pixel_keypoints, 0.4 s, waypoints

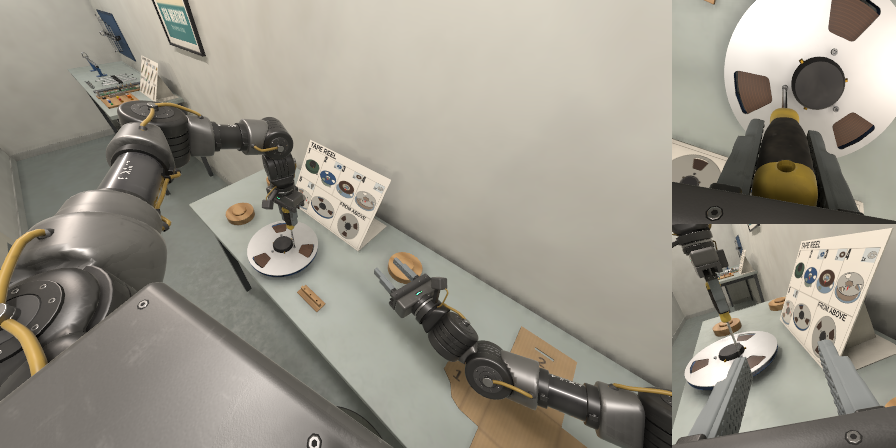R 139 117 634, -50 -56 66, 87 -36 35, 55. L -155 -17 795, 0 69 72, -82 -41 40, 33. Base. Head 30 46. Camera 749, 0 -69 -72

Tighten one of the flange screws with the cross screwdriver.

R583616500539573500561555500 L447450502450491491456493512 B500500500
